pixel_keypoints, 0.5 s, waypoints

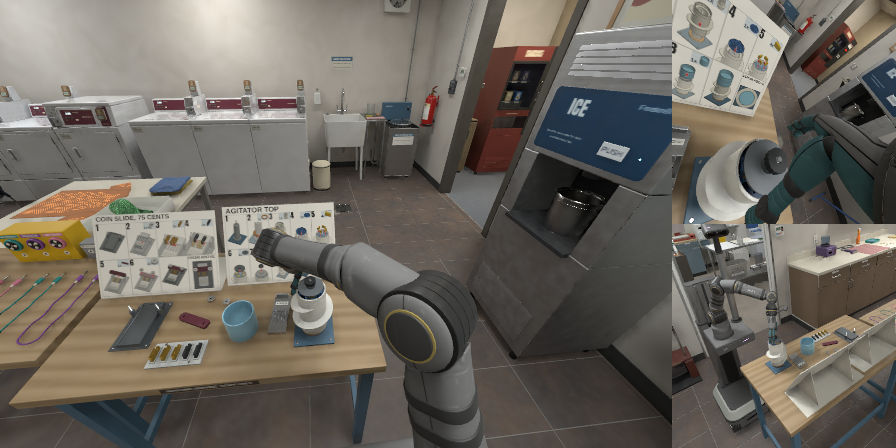R -73 151 660, -1 83 56, 62 -44 66, 81, tips 12 -20 98, 18 99 99, 3 99 100. Base. Camera 717, 0 -83 -56

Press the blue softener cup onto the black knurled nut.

R456507454447580450471545466t500500499i500501499m500500500 B500500500
